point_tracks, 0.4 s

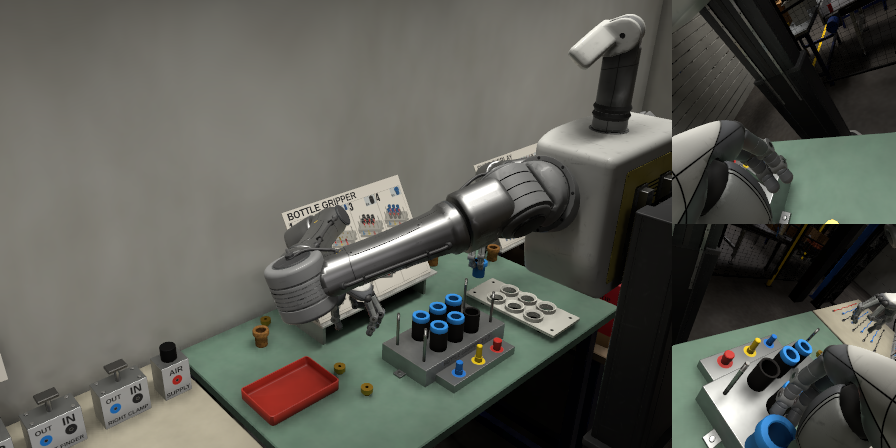R 390 99 1759, 0 90 43, -47 38 -80, 30, tips 14 26 134, 26 71 136, 6 72 135, -11 45 64. L 41 230 1456, 1 91 42, -99 -6 16, 54, tips 13 -16 134, 26 -86 135, 6 -86 135, -11 -44 71. Base. Camera 1016, -1 -91 -42
0: (482.7, 219.6, 1.708)
1: (481.1, 255.8, 1.779)
2: (475.7, 263.5, 1.739)
3: (0.014, 0.026, 0.134)
4: (0.026, 0.071, 0.136)
5: (0.006, 0.072, 0.135)
6: (-0.011, 0.045, 0.064)
10: (353.2, 279.0, 1.405)
11: (336.9, 324.0, 1.462)
12: (369.6, 326.8, 1.450)
13: (0.013, -0.016, 0.134)
14: (0.026, -0.086, 0.135)
15: (0.006, -0.086, 0.135)
16: (-0.011, -0.044, 0.071)
base: (0.000, 0.000, 0.000)

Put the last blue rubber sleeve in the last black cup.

0: (479.6, 235.1, 1.621)
1: (475.2, 273.6, 1.687)
2: (475.3, 280.2, 1.656)
3: (0.012, 0.031, 0.132)
4: (0.026, 0.069, 0.135)
5: (0.006, 0.071, 0.135)
10: (353.0, 279.2, 1.405)
11: (336.7, 324.1, 1.461)
12: (369.4, 327.0, 1.450)
13: (0.013, -0.015, 0.134)
